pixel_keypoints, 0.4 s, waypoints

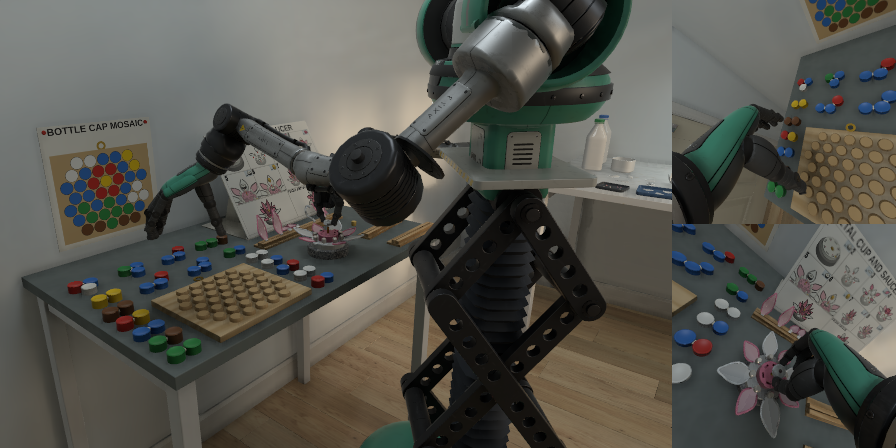R -19 -13 1232, -2 95 32, -76 -23 61, 11, tips 15 28 124, 15 64 125, 6 44 69, -10 41 62, -22 40 56. L -272 11 921, 0 95 32, 100 0 0, 96, tips 15 12 123, 21 -106 124, 4 -106 125, -13 -107 122, -28 -104 102. Base. Camera 476, 1 -95 -32

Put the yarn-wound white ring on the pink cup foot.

R492427503494499506488496500t501503499i501496499m500500500r500500500l500500500 L347412500384508500322508500 B500500500
